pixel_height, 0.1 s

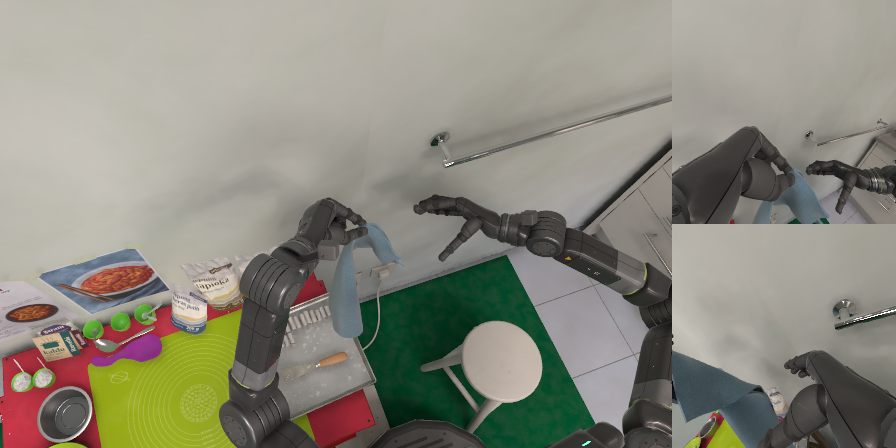R 221 968 450, -86 38 -33, -36 -1 93, 96, tips 15 -12 123, 21 106 124, 4 106 125, -13 107 122, -28 104 102. L 61 808 385, 74 64 20, 18 11 -98, 0, tips 16 -38 125, 17 -51 126, 6 -45 63, -10 -43 56, -22 -42 51. Camera 1410, 2 90 43, 100 -2 0

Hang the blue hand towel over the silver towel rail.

R418234418494492511500t500500500 L360227602500515500500t506459476i509541472m500501501r500500500l500500500
